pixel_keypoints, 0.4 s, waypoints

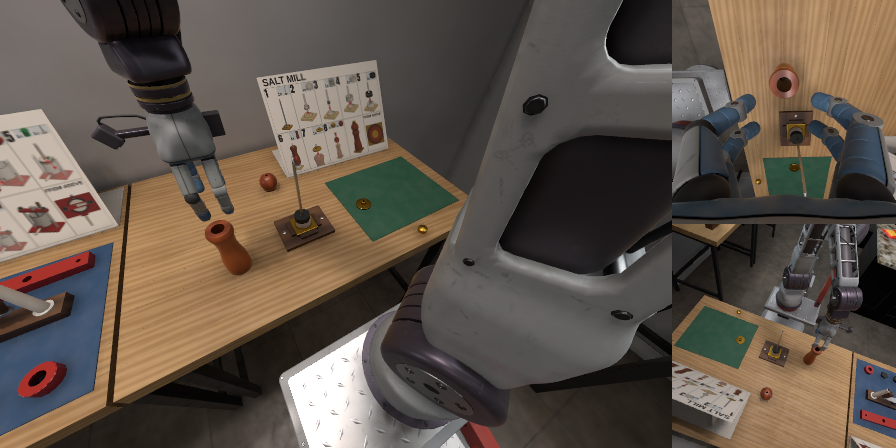R -217 -49 392, -5 68 73, -47 -66 58, 60, tips 18 -38 146, 18 38 146, -18 38 146, -18 -38 146. Camera 483, 0 -65 -76

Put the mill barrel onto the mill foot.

R345417609381518592374475589t500499500i500500500m500500500r500500500
